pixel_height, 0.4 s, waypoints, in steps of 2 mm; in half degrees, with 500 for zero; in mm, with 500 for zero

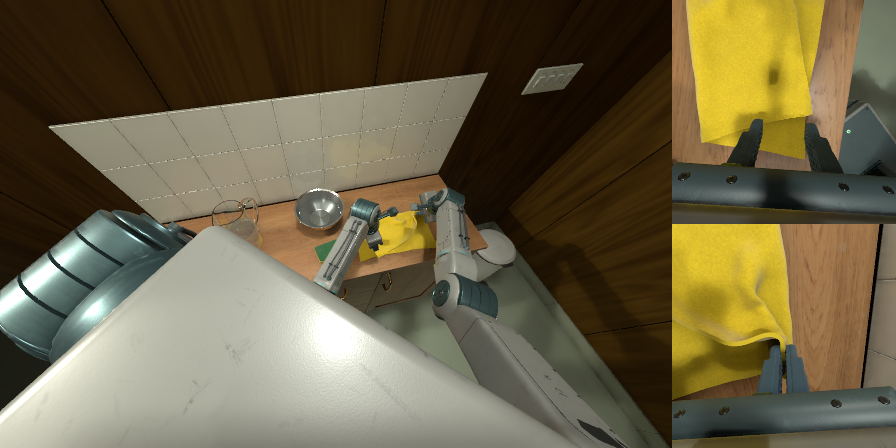R 339 736 557, -11 88 47, -19 -48 85, 4. L 136 724 406, 24 97 7, 26 0 -97, 45. Camera 1594, 0 83 56, 100 0 0

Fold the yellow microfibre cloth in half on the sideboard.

R417210427502500500533 L372241435
